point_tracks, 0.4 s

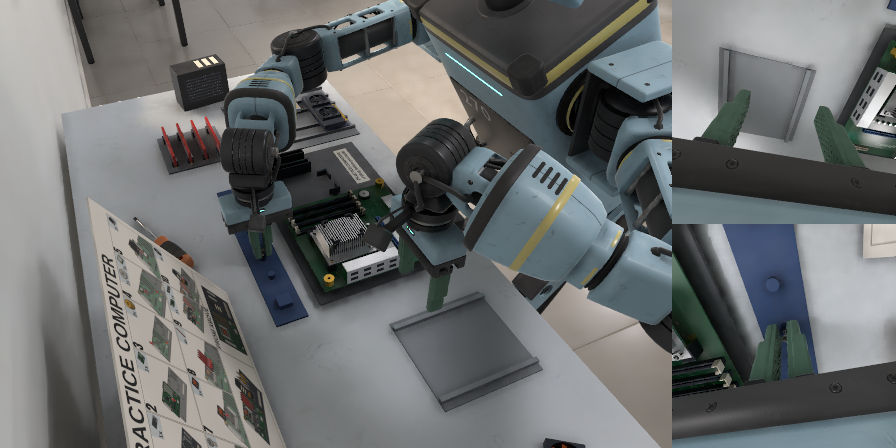R -131 45 1003, 2 75 66, -92 27 -29, 8. L 116 81 777, 1 75 66, -40 -60 69, 67. Base. Camera 732, -2 -75 -66
0: (253.5, 195.1, 0.924)
1: (268.8, 245.8, 1.007)
2: (253.6, 250.4, 0.999)
10: (427.7, 215.6, 0.697)
11: (403.9, 261.4, 0.807)
12: (435.9, 303.9, 0.747)
base: (0.000, 0.000, 0.000)

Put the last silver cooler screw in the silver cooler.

0: (251.2, 172.3, 0.892)
1: (266.6, 226.9, 0.975)
2: (252.1, 231.1, 0.967)
10: (427.8, 215.6, 0.697)
11: (404.0, 261.3, 0.807)
12: (436.0, 303.9, 0.747)
